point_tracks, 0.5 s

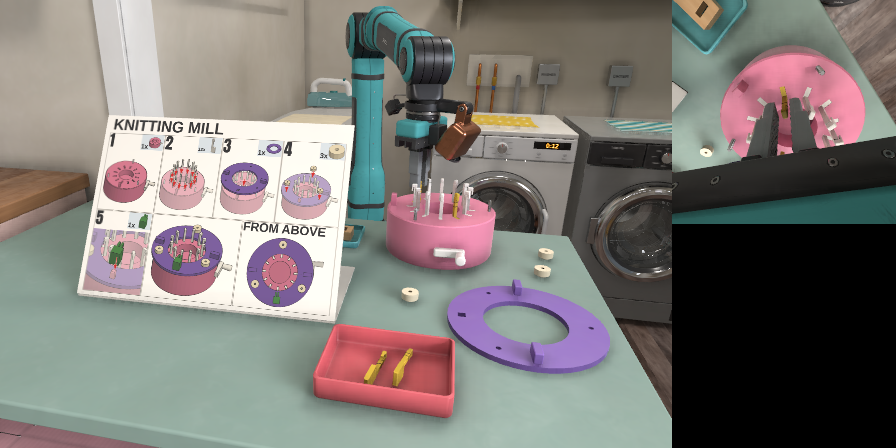R 162 -85 993, -1 93 36, 65 -27 71, 14. Camera 399, 1 -94 -35
0: (421.8, 117.8, 0.950)
1: (412.7, 181.4, 0.980)
2: (422.1, 177.8, 1.005)

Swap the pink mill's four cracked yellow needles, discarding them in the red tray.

0: (422.3, 119.0, 0.951)
1: (414.9, 181.8, 0.986)
2: (420.5, 179.8, 1.000)
